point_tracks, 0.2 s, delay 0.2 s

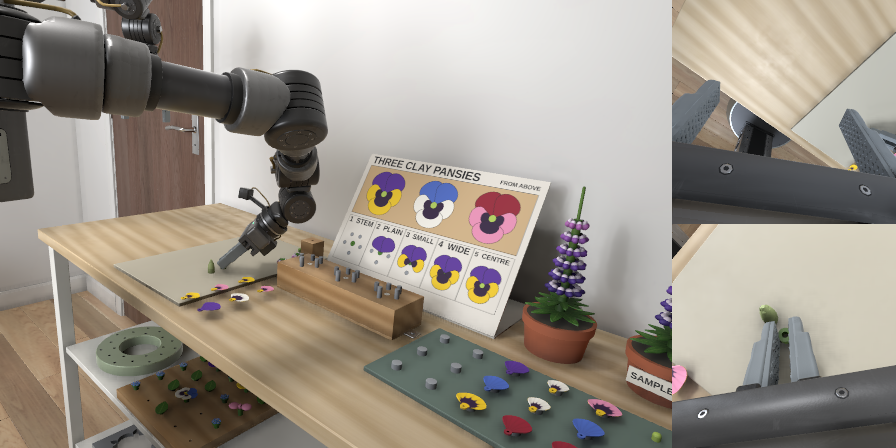R -243 81 1055, -77 62 16, -1 -27 96, 11. L -485 -275 1228, -6 96 26, 96 13 -23, 110. Base. Camera 399, 6 -96 -26
0: (265.0, 226.3, 1.036)
1: (222.6, 262.5, 1.041)
2: (225.5, 257.8, 1.070)
10: (142.5, 65.4, 1.197)
11: (167.0, 116.7, 1.213)
12: (122.4, 113.0, 1.243)
base: (0.000, 0.000, 0.000)

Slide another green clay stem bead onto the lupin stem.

0: (274.2, 195.3, 0.993)
1: (230.5, 231.7, 1.008)
2: (234.2, 228.2, 1.034)
10: (142.4, 65.3, 1.196)
11: (167.0, 116.6, 1.213)
12: (122.3, 112.9, 1.243)
